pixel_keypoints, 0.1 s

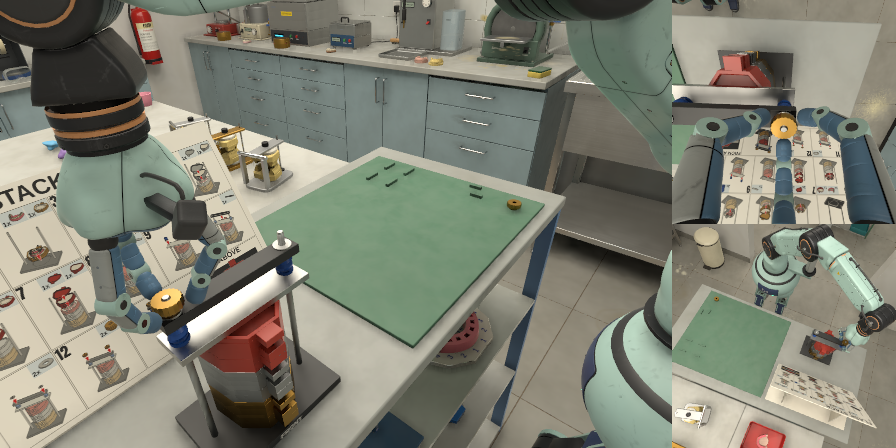R -155 66 377, 5 84 54, -94 22 -26, 34, tips 0 -25 147, 21 12 147, -22 12 147. Base. Camera 476, -5 -84 -53

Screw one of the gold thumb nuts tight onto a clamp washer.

R286429500353587519303629480t500501500i500500500m500500500 B500500500
